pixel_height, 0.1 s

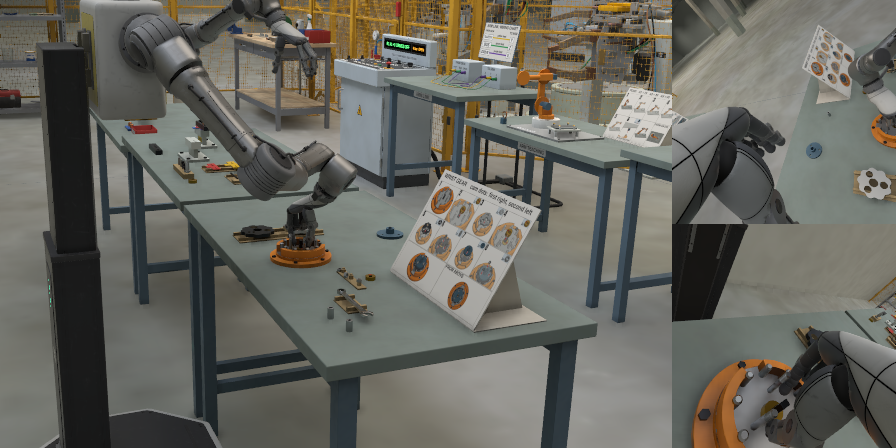R -84 693 2208, -3 100 1, -80 -3 60, 18, tips 15 27 134, 17 74 135, 7 47 73, -11 45 65. L -129 277 2575, 0 100 0, -89 0 46, 104, tips 9 10 133, 25 -112 135, 6 -113 135, -11 -113 131. Base. Camera 743, 0 28 96, 100 -2 0

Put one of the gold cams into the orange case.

R300231075500500500499t499500500i500499499m500500500r500500500 L290070467 B500500500
